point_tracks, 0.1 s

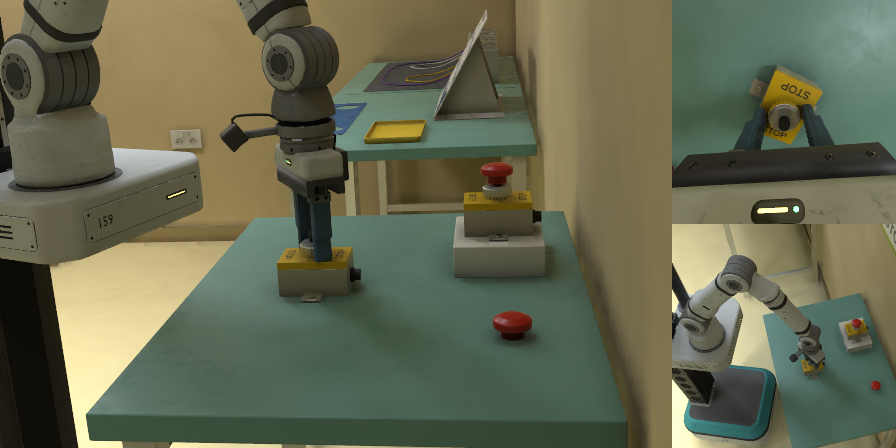R -26 26 1116, 7 96 27, -36 -23 90, 44. Camera 382, -7 -96 -27
0: (306.2, 147.0, 1.083)
1: (323.0, 251.1, 1.087)
2: (304.9, 237.9, 1.145)

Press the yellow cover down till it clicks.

0: (305.7, 140.6, 1.081)
1: (322.6, 245.1, 1.085)
2: (304.4, 232.1, 1.142)
